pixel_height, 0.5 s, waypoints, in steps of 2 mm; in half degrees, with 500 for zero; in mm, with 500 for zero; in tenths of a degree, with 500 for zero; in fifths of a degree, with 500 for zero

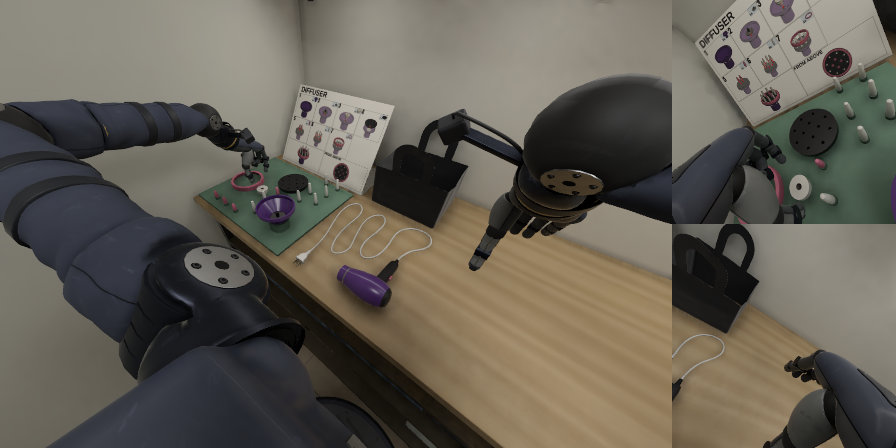R 242 260 227, 0 100 0, 76 0 65, 96, tips 15 -12 123, 21 106 124, 4 106 125, -13 107 122, -28 104 102. L -247 389 629, 1 100 0, -41 0 -91, 34, tips 15 -13 124, 15 -80 125, 6 -43 74, -10 -40 66, -22 -39 60. Base. Head 49 44. Camera 495, 0 70 71, 100 0 0

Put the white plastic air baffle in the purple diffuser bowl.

R493241117 L258178037500509500499t500500500i500500500m500500500r500500500l500500500 B500500500
